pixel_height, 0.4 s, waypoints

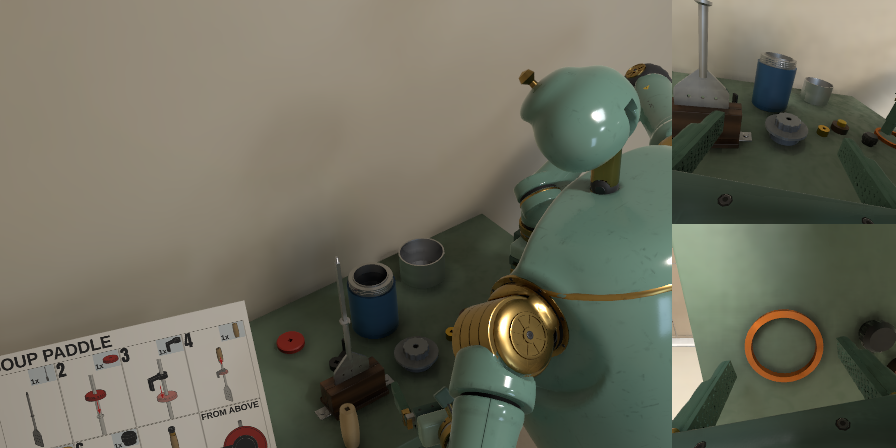R 264 1184 1374, 0 100 0, -72 0 -69, 97. L 40 1130 1088, -25 10 96, 97 0 26, 110. Base. Camera 1223, -6 59 81, 99 10 0

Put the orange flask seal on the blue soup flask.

R535291017500500500497 L430380093500499500500 B500500500
